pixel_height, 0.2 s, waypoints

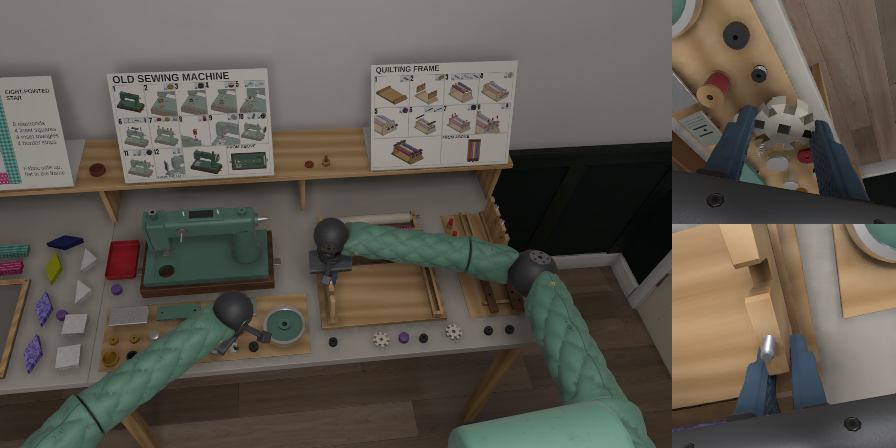R 32 1295 820, 1 100 0, -99 1 -11, 12. L -220 1265 614, -18 98 11, -52 0 -85, 44. Base. Camera 1391, 3 78 62, 100 -4 0

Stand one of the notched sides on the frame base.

R328281090500500500488 L227341126500500500490 B500500500
